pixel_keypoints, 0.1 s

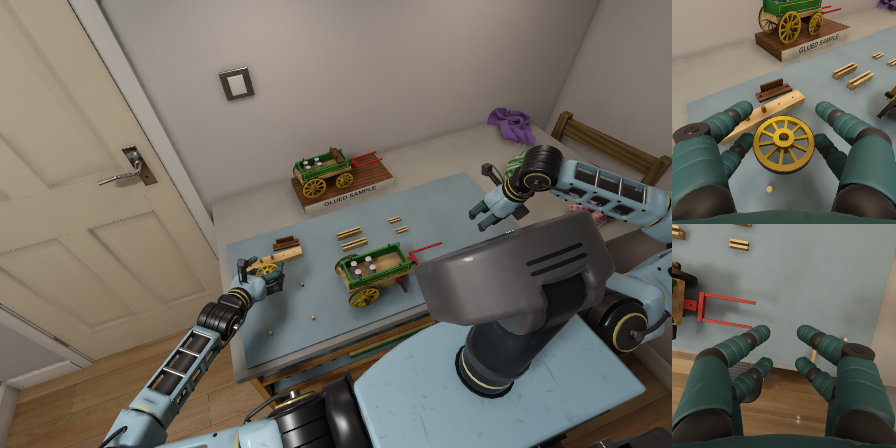R 373 -14 844, -9 42 90, 87 -41 27, 24, tips 19 -20 131, 19 20 131, -19 20 131, -19 -20 131. L -183 119 890, 26 -38 89, 96 14 -23, 58, tips 19 37 131, 19 -37 131, -19 -39 131, -19 39 131. Base. Camera 1629, -8 -67 -74

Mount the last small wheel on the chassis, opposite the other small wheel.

R673455500t500500500i500500500m500500500r500500500 L404582460448562457420546471t500500500i500500500m500507500r500493500 B500500500
